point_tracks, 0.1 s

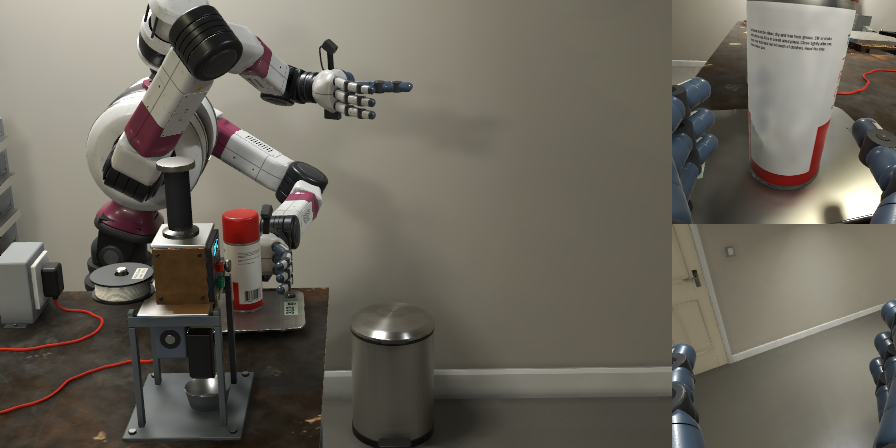R 93 -241 1928, 87 14 -48, -50 29 -82, 126, tips 0 -76 145, 23 74 146, 0 74 146, -23 74 147. L -156 93 1874, -19 32 -93, -98 -4 18, 101, tips 0 60 145, 23 -59 147, 0 -59 147, -23 -59 147. Camera 761, -2 -95 -33
0: (329.3, 88.2, 1.985)
1: (402.5, 86.1, 1.988)
2: (366.5, 101.2, 1.868)
3: (0.000, -0.076, 0.145)
4: (0.023, 0.074, 0.146)
5: (0.000, 0.074, 0.146)
6: (-0.023, 0.074, 0.147)
10: (265.1, 251.1, 1.985)
11: (216.4, 272.6, 1.885)
12: (281.2, 275.8, 1.862)
13: (0.000, 0.060, 0.145)
14: (0.023, -0.059, 0.147)
15: (0.000, -0.059, 0.147)
16: (-0.023, -0.059, 0.147)

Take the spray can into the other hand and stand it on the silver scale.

0: (329.4, 88.2, 1.985)
1: (402.5, 86.1, 1.988)
2: (366.5, 101.2, 1.868)
3: (0.000, -0.075, 0.145)
10: (268.1, 244.2, 2.002)
11: (217.8, 265.0, 1.902)
12: (286.3, 268.6, 1.879)
13: (0.000, 0.064, 0.145)
14: (0.023, -0.063, 0.147)
15: (0.000, -0.063, 0.147)
16: (-0.023, -0.063, 0.147)
